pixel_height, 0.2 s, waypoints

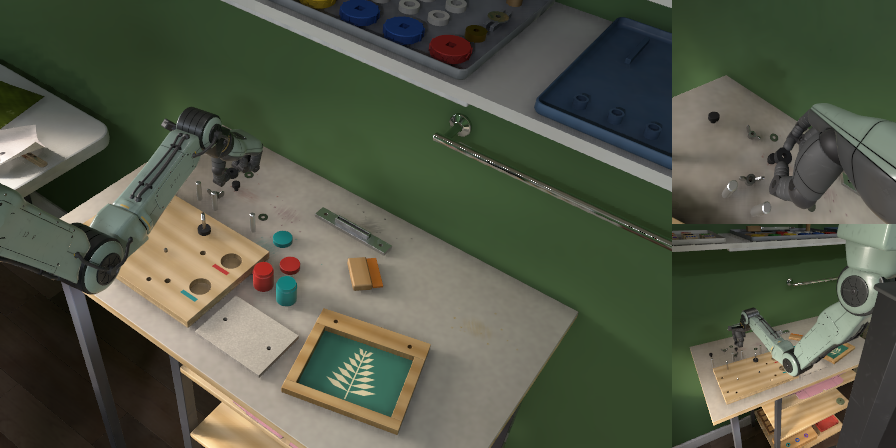R -173 1093 1287, -6 100 7, 60 -3 80, 11, tips 22 34 129, 23 76 131, 8 53 77, -13 51 68. Base. Camera 1148, 4 69 72, 100 -5 0

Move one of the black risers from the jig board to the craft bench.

R252179032501500499489t500504498i501493497m500500500r500500500 B500500500
